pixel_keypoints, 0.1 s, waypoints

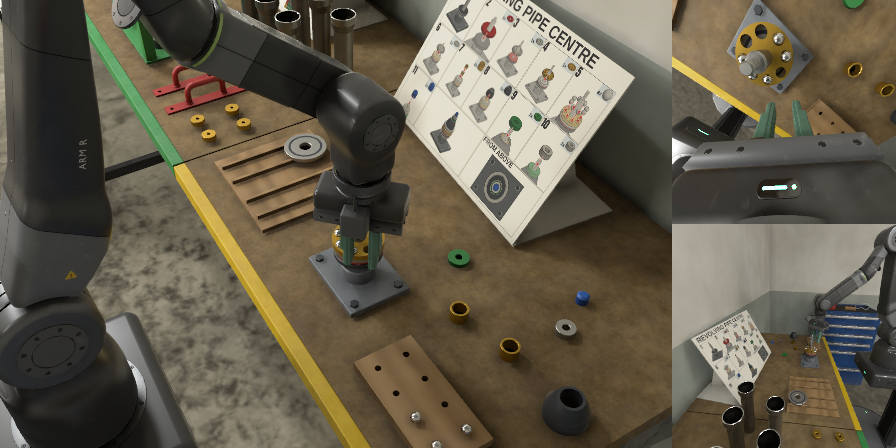R 33 43 957, 2 71 70, 96 18 -20, 22. Base. Camera 809, -2 -72 -69

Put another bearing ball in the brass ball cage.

R532458490514555491545564491 B500500500
